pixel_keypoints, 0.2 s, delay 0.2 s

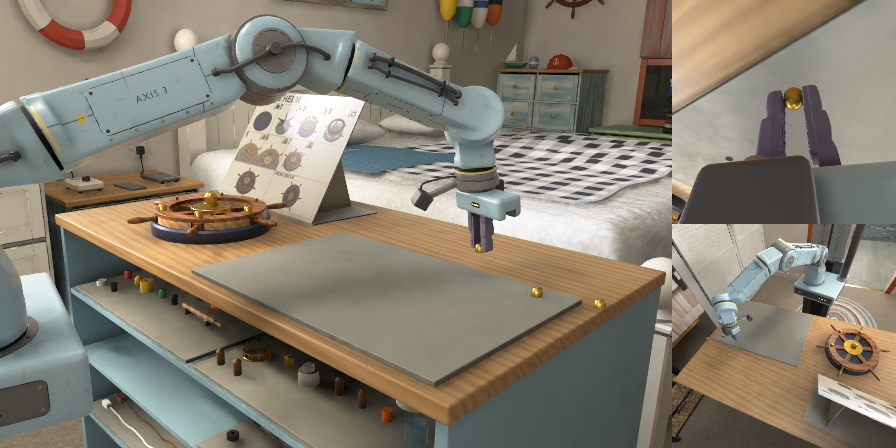R 228 26 961, 11 95 30, 44 22 -87, 15. Base. Camera 332, 1 -97 -25

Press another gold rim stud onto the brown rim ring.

R580377566582479556588482570 B500500500
